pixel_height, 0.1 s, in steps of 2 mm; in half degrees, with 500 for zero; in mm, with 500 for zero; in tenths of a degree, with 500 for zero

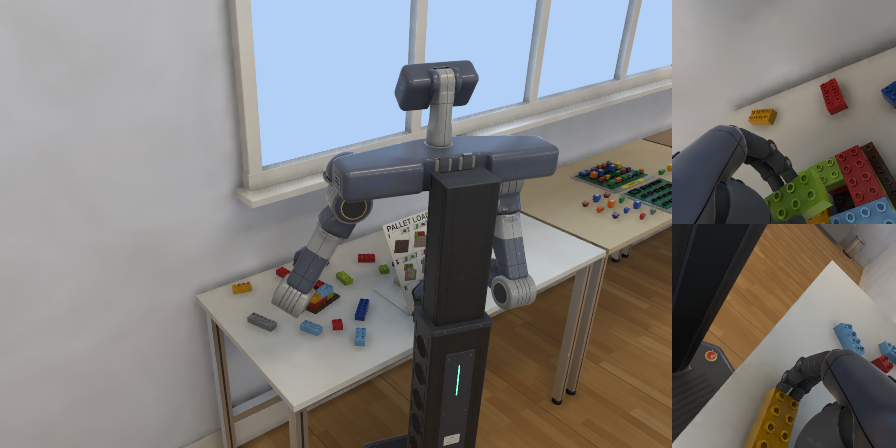R 279 1116 1533, 0 100 0, -74 0 -67, 57, tips 15 11 125, 24 83 125, 7 84 125, -10 42 56, -22 42 51. L -96 1025 1645, -1 100 1, 87 1 -49, 25, tips 15 -27 124, 24 -67 125, 7 -67 125, -10 -42 56, -22 -42 51. Base. Camera 1917, 0 46 89, 100 1 0

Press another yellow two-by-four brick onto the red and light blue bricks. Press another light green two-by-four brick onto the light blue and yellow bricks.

R427316401500500500485t503534492i498481498m499482496r500500500l500500500 L315279436499516499485t504468488i497517494m499516494r500498499l500500500 B500500500
